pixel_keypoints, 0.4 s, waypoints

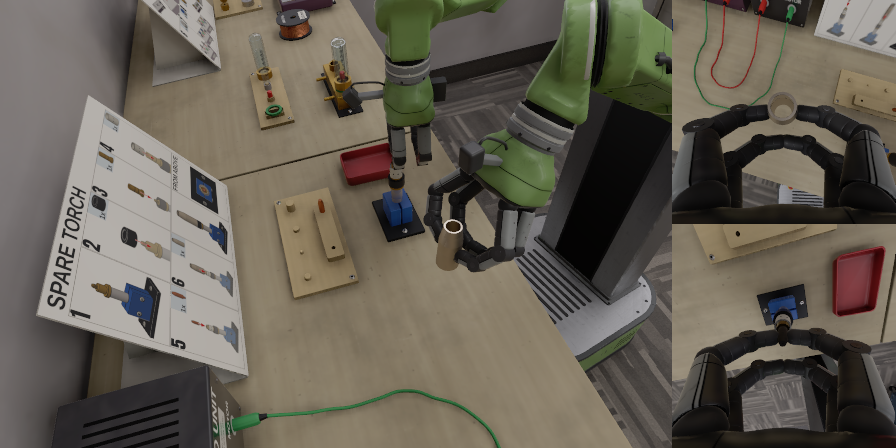R 114 -107 734, 12 65 75, -4 -75 66, 5, tips 18 -11 130, 18 10 131, -18 5 129, -18 -6 130. L 142 32 542, -38 78 49, -48 -62 62, 20, tips 19 17 131, 18 -20 131, -18 -5 131, -18 5 131. Base. Camera 640, -12 -65 -75

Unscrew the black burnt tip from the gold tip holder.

R563295514569394518559389508t500508495i500486492m500490494r500510494 L675410499610528492624550509t499492496i499512495m500512493r500488493 B500500500
